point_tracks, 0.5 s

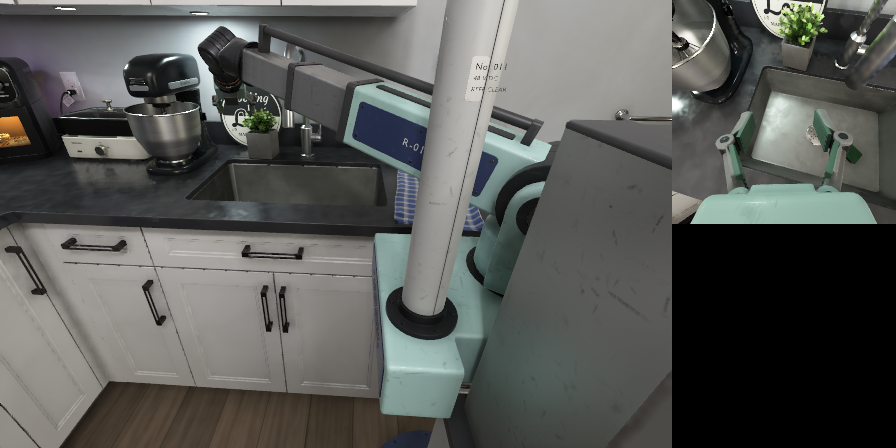R -284 -331 893, -16 18 97, 98 -9 18, 75. Base. Camera 1314, 1 -87 -50
0: (228.5, 81.0, 0.777)
1: (218.2, 107.5, 0.885)
2: (252.5, 106.8, 0.902)
base: (0.000, 0.000, 0.000)

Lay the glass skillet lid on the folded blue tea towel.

0: (228.4, 81.3, 0.777)
1: (218.1, 107.7, 0.885)
2: (252.5, 107.0, 0.902)
base: (-0.001, 0.159, -0.002)
